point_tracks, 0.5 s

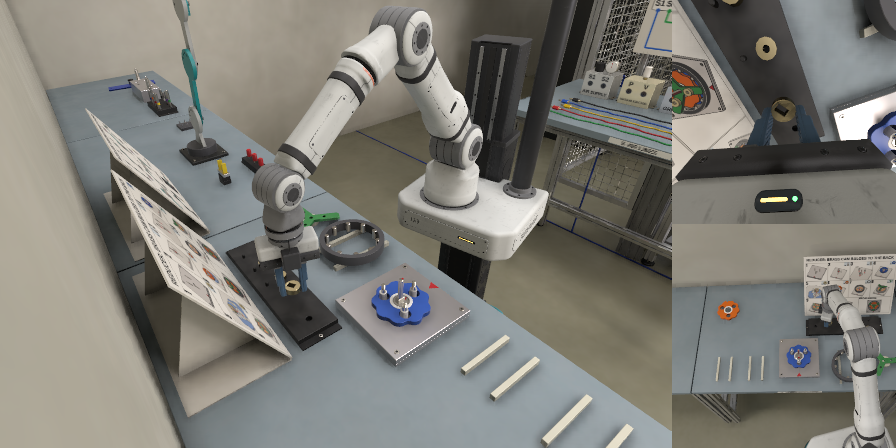R -86 124 816, 5 83 56, 96 -20 21, 31. Camera 619, -4 -82 -56
0: (284.8, 236.4, 0.749)
1: (279.3, 288.5, 0.810)
2: (304.3, 282.5, 0.821)

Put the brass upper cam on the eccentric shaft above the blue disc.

0: (329.2, 218.2, 0.716)
1: (324.6, 267.4, 0.792)
2: (341.0, 274.2, 0.774)
